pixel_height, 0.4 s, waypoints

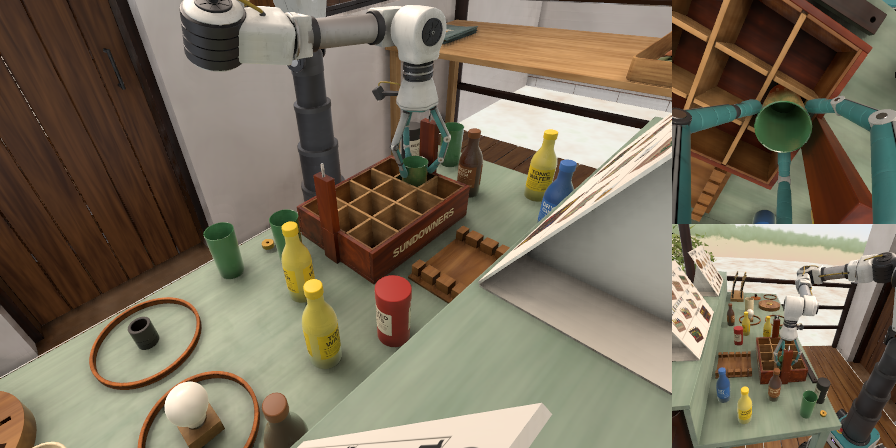R 139 462 808, 0 100 0, 75 0 66, 55, tips 0 -35 199, 30 17 200, -29 17 199. Base. Camera 566, -6 60 80, 100 9 0

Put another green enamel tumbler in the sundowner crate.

R414166104500500500515t500493500i506503500m493504500 B500500500
